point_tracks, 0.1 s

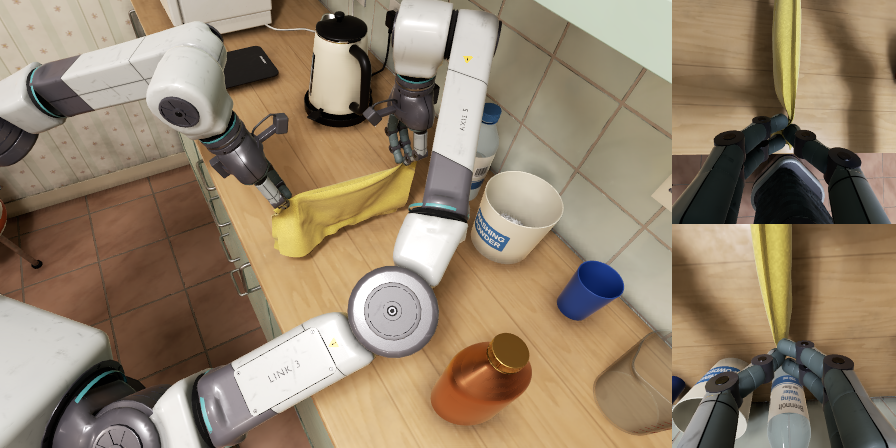R 125 -125 765, 4 58 81, -46 -71 53, 0, tips 0 -8 146, 12 2 146, -12 5 147. L -92 -43 691, 37 49 79, 43 66 -62, 0, tips 0 8 147, 12 -4 148, -12 -5 147. Camera 700, 3 -61 -79
0: (411.3, 99.8, 0.668)
1: (407.4, 157.4, 0.760)
2: (401.4, 150.5, 0.771)
3: (0.000, -0.008, 0.146)
4: (0.012, 0.002, 0.146)
5: (-0.012, 0.005, 0.147)
10: (238.4, 150.6, 0.597)
11: (281.0, 200.6, 0.685)
12: (276.7, 193.0, 0.697)
13: (0.000, 0.008, 0.147)
14: (0.012, -0.004, 0.148)
15: (-0.012, -0.005, 0.147)

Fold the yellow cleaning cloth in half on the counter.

0: (405.7, 99.3, 0.685)
1: (401.7, 156.5, 0.776)
2: (395.8, 149.6, 0.787)
3: (0.000, 0.003, 0.141)
4: (0.012, -0.004, 0.144)
5: (-0.012, -0.004, 0.143)
10: (239.2, 148.5, 0.612)
11: (278.4, 198.7, 0.701)
12: (274.2, 191.3, 0.713)
13: (0.000, -0.005, 0.141)
14: (0.012, 0.006, 0.144)
15: (-0.012, 0.002, 0.144)
